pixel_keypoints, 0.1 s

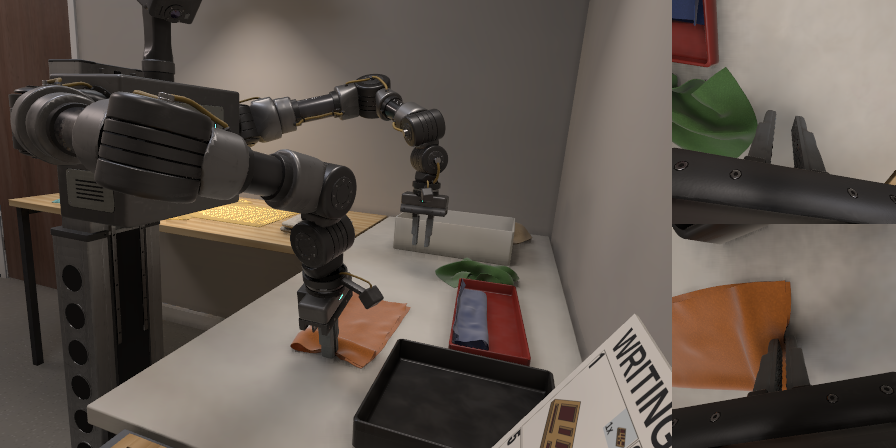R -10 207 749, 5 90 43, -38 42 -83, 6. L 217 43 1141, -5 97 22, -92 -13 36, 20. Base. Camera 1161, 5 -97 -22

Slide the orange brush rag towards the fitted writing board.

R489592499495675495490688500 L589456491578524490593527490 B500500500
